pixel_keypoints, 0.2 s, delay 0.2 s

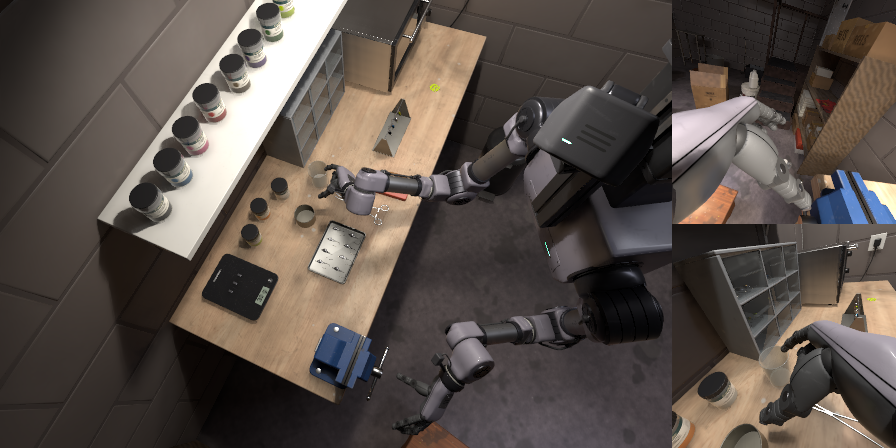R -35 -138 1314, -63 14 77, 26 -89 37, 59, tips 15 -4 124, 25 97 125, 5 44 74, -11 40 66, -27 37 60. L 162 450 997, -72 22 66, 11 -90 42, 96, tips 15 12 123, 26 -105 124, 5 -106 125, -16 -106 122, -40 -102 103. Base. Camera 2167, -6 -40 -92

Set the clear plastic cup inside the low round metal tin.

R516408538486430531497401535t500500500i500500500m500500500r500500500l500500500 L604768500563726500561800500 B500500500
